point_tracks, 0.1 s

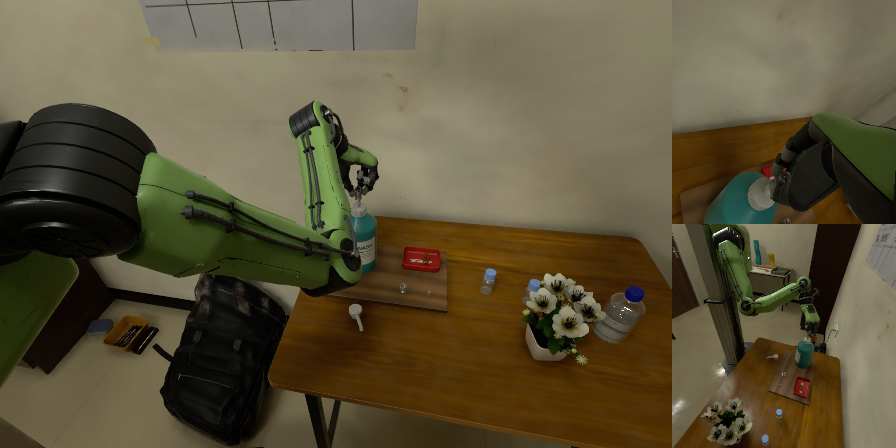R 52 -82 853, 6 78 62, 90 -32 31, 9, tips 15 33 124, 24 55 126, 6 59 125, -10 42 58. Base. Camera 729, -6 -78 -62
0: (355.4, 142.2, 0.778)
1: (351.4, 190.3, 0.849)
2: (362.1, 186.8, 0.858)
3: (0.015, 0.033, 0.124)
4: (0.024, 0.055, 0.126)
5: (0.006, 0.059, 0.125)
6: (-0.010, 0.042, 0.058)
base: (0.000, 0.000, 0.000)

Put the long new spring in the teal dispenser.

0: (355.6, 145.2, 0.783)
1: (353.3, 192.3, 0.855)
2: (360.6, 189.8, 0.861)
3: (0.014, 0.038, 0.123)
4: (0.023, 0.053, 0.124)
5: (0.006, 0.055, 0.124)
